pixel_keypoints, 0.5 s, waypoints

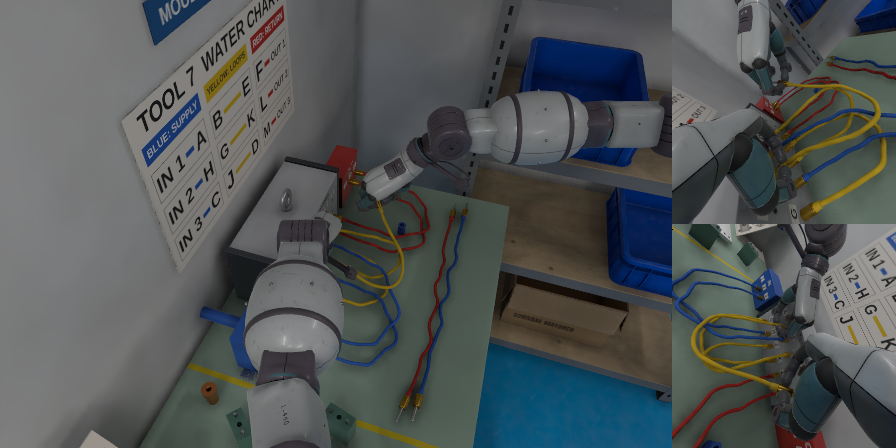R 91 -50 1160, -16 35 92, -91 30 -27, 1, tips 27 40 134, 29 69 135, 9 55 78. L -43 69 1109, -20 53 82, -33 76 -57, 0, tips 28 -42 134, 28 -67 135, 9 -56 78. Base. Camera 961, 0 -68 -73

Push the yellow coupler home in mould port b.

R550434502539465501534468503t502513494i501486491m500500500 L491506499478553499481541499t498488495i501509495m500500500 B500500500
